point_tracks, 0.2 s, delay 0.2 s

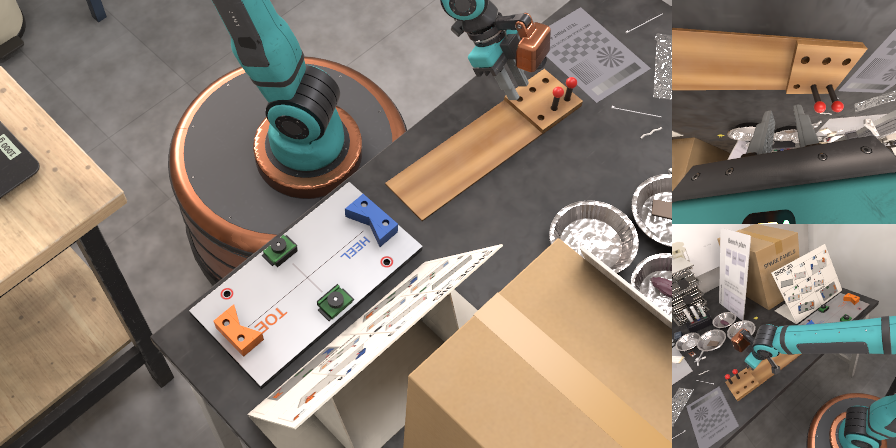R 341 -259 1788, 49 68 54, 55 -72 42, 28. Camera 1528, -4 -51 -86
0: (489.9, 35.8, 1.723)
1: (509.6, 94.6, 1.778)
2: (521.6, 77.6, 1.798)

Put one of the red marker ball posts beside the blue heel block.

0: (511.2, 42.1, 1.749)
1: (539.6, 93.6, 1.805)
2: (545.3, 74.7, 1.828)
